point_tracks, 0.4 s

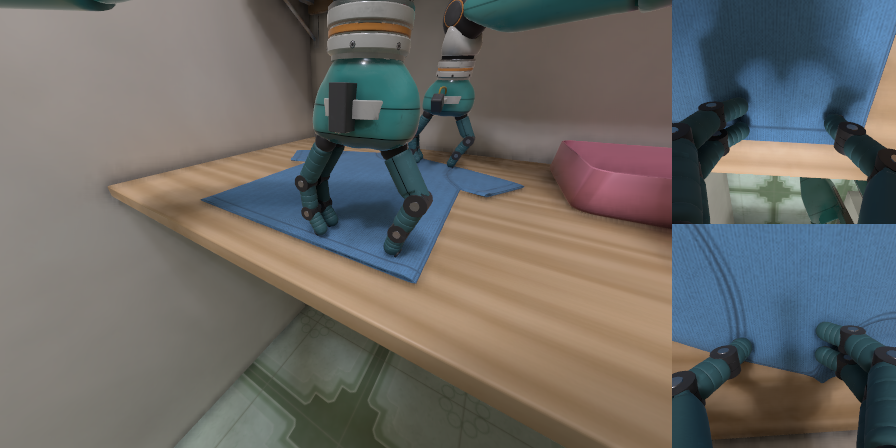R 217 -147 506, 2 81 58, -84 -30 45, 53, tips 0 -36 146, 12 34 147, -12 34 147. L 21 4 247, -2 86 51, 84 29 -46, 64, tips 0 43 146, 12 -38 147, -12 -38 147. Base. Head -3 30. Camera 948, 0 -87 -50
0: (447.9, 94.5, 0.436)
1: (451.4, 159.4, 0.489)
2: (416.9, 153.8, 0.523)
3: (0.000, -0.036, 0.146)
4: (0.012, 0.034, 0.147)
5: (-0.012, 0.034, 0.147)
10: (363.3, 100.4, 0.186)
11: (391.3, 239.3, 0.228)
12: (322.5, 216.1, 0.266)
13: (0.000, 0.043, 0.146)
14: (0.012, -0.038, 0.147)
15: (-0.012, -0.038, 0.147)
base: (0.000, 0.000, 0.000)
head: (-0.051, 0.525)

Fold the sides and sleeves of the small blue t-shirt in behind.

0: (447.8, 95.6, 0.438)
1: (451.2, 160.3, 0.490)
2: (416.7, 154.6, 0.524)
4: (0.012, 0.035, 0.147)
5: (-0.012, 0.035, 0.147)
10: (363.0, 103.2, 0.187)
11: (373.7, 235.0, 0.237)
12: (336.2, 222.3, 0.258)
13: (0.000, 0.019, 0.141)
14: (0.012, -0.016, 0.143)
15: (-0.012, -0.016, 0.143)
